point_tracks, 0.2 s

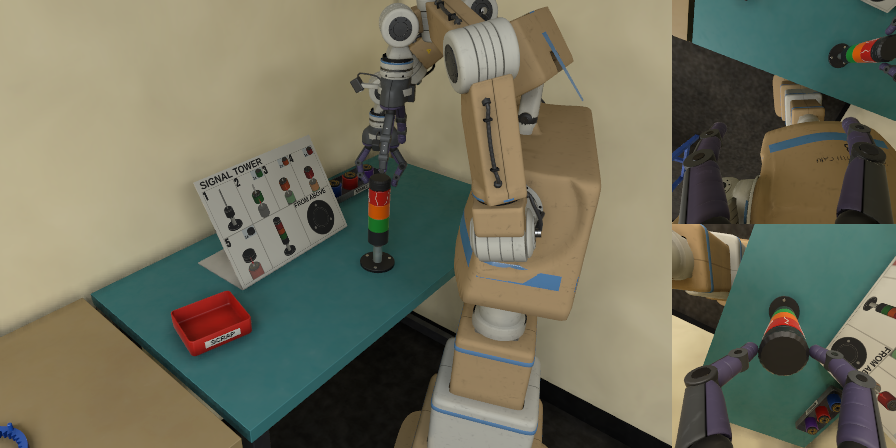R 111 -113 1390, 1 86 51, -97 -12 23, 57, tips 0 -37 146, 0 36 146. L 112 -144 1073, 1 86 51, 34 -48 81, 126, tips 0 75 146, 0 -74 147. Base. Camera 871, -1 -86 -51
0: (380.1, 134.0, 1.329)
1: (393.8, 180.2, 1.381)
2: (364.0, 177.1, 1.399)
3: (0.000, -0.037, 0.146)
4: (0.000, 0.036, 0.146)
10: (394.6, 89.3, 1.012)
11: (400.9, 136.4, 1.132)
12: (382.1, 164.4, 1.014)
13: (0.000, 0.075, 0.146)
14: (0.000, -0.074, 0.147)
base: (0.000, 0.000, 0.000)

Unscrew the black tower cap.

0: (380.0, 134.0, 1.330)
1: (393.2, 183.9, 1.364)
2: (364.7, 173.7, 1.417)
3: (0.000, -0.045, 0.146)
4: (0.000, 0.043, 0.146)
10: (394.6, 89.2, 1.012)
11: (400.9, 136.4, 1.132)
12: (382.1, 164.3, 1.014)
